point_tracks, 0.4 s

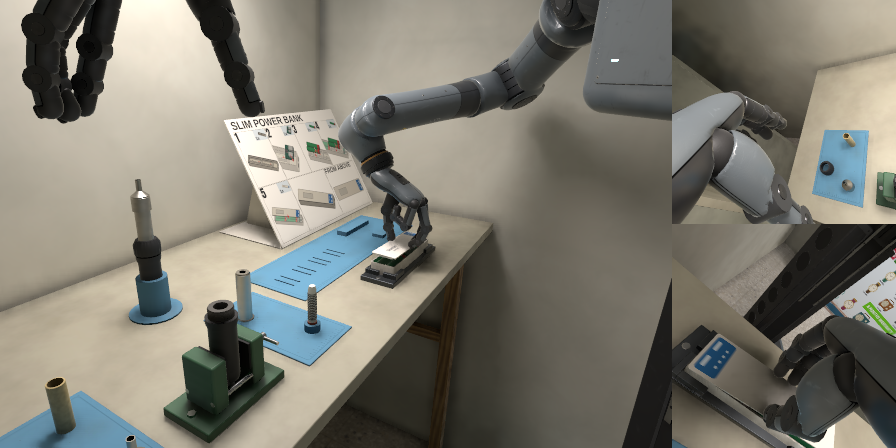R 130 24 850, -7 95 29, 86 21 -47, 30, tips 17 25 123, 26 71 124, 6 73 124, -14 43 56. L -121 -89 304, -1 95 33, 99 -4 14, 96, tips 17 13 122, 29 -106 123, 6 -107 125, -18 -107 121. Base. Camera 1159, 1 -95 -33
0: (408.6, 175.5, 0.815)
1: (389.3, 232.6, 0.862)
2: (413.0, 238.3, 0.838)
3: (0.017, 0.025, 0.123)
4: (0.026, 0.071, 0.124)
5: (0.006, 0.073, 0.124)
6: (-0.014, 0.043, 0.056)
10: (139.7, -105.8, 0.265)
11: (246.6, 97.6, 0.312)
12: (74.6, 97.0, 0.296)
13: (0.017, 0.013, 0.122)
14: (0.029, -0.106, 0.123)
15: (0.006, -0.107, 0.125)
16: (-0.018, -0.107, 0.121)
base: (0.000, 0.000, 0.000)

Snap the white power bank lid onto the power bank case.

0: (407.5, 178.2, 0.816)
1: (392.9, 236.2, 0.859)
2: (409.7, 240.1, 0.842)
3: (0.018, 0.034, 0.122)
4: (0.026, 0.068, 0.124)
5: (0.006, 0.069, 0.123)
6: (-0.013, 0.043, 0.056)
10: (139.7, -106.0, 0.265)
11: (246.7, 97.6, 0.312)
12: (74.5, 96.9, 0.295)
